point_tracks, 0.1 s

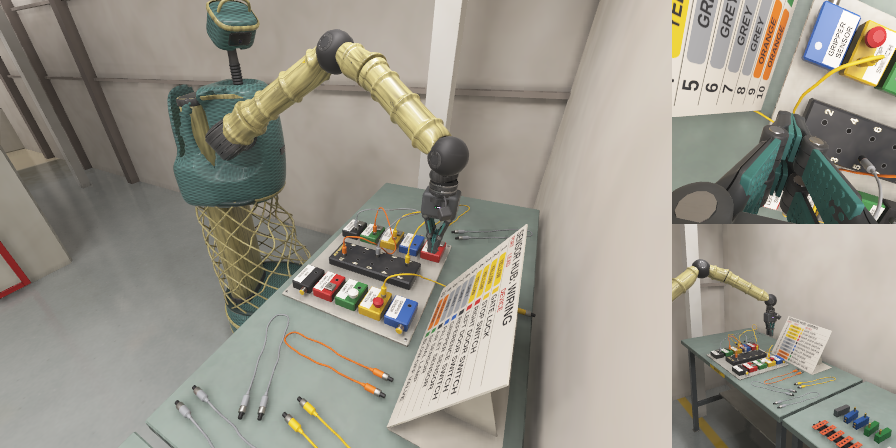R 255 49 809, 3 86 51, -89 -21 40, 0. Base. Camera 1510, -5 -85 -52
0: (439.9, 200.4, 0.748)
1: (437.3, 243.0, 0.805)
2: (429.4, 241.2, 0.813)
base: (0.000, 0.000, 0.000)

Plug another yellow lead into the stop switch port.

0: (441.4, 206.2, 0.752)
1: (439.2, 247.5, 0.811)
2: (431.4, 245.5, 0.820)
